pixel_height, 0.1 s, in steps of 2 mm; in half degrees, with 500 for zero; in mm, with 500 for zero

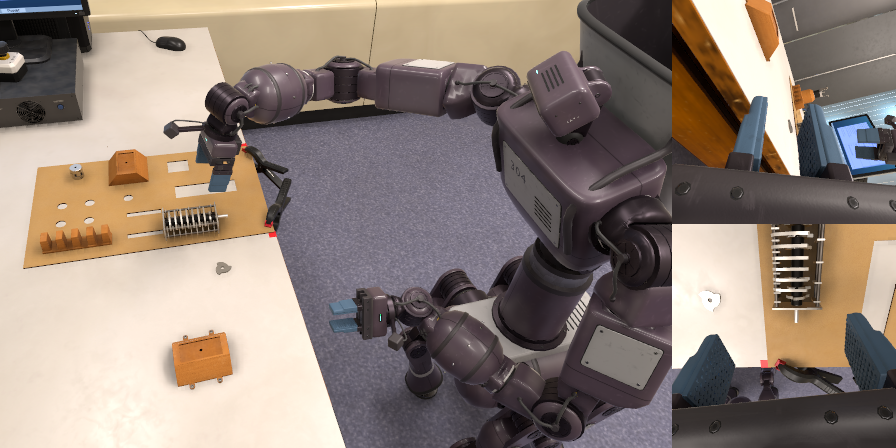R -216 776 950, -24 96 -10, -43 -2 90, 94. L 77 916 672, -97 -3 -24, -8 -89 44, 29. Camera 1734, 6 69 72, 100 -8 0

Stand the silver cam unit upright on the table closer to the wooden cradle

R201187454496513506500 L331316402495494496500
